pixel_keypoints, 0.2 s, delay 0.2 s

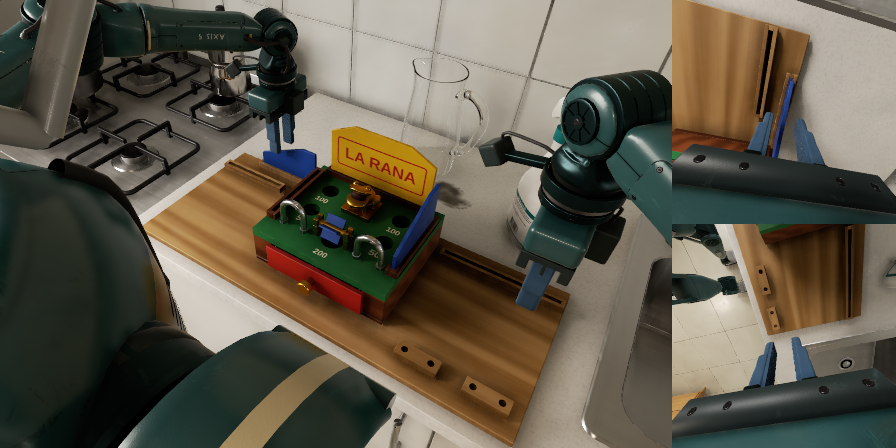R 211 68 508, -2 73 69, 55 -57 61, 22. L -103 -158 910, -2 72 69, 55 -57 61, 30. Base. Camera 1515, 2 -72 -69

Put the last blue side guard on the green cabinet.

R735467500689613500701575500 L442315528 B500500500
